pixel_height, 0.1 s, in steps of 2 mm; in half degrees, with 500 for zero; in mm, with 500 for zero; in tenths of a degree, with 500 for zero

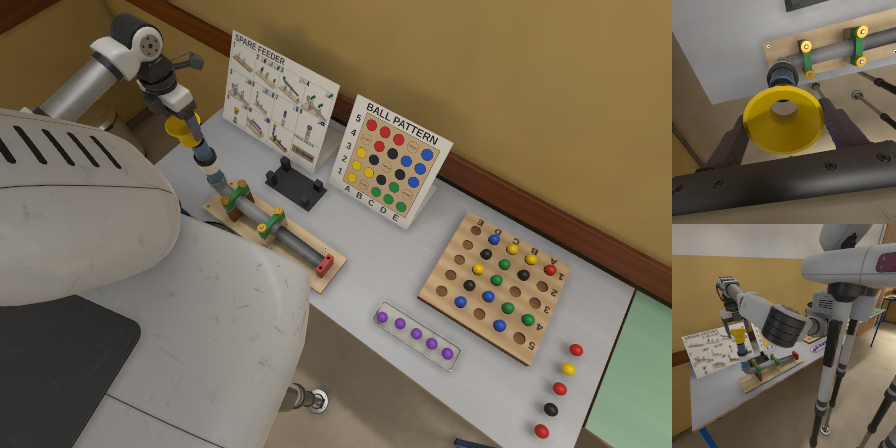R -356 643 584, -1 100 0, 80 0 -60, 78. Base. Camera 1770, -1 89 46, 100 1 0

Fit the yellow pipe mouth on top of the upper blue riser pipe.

R186125561500500500490 B500500500
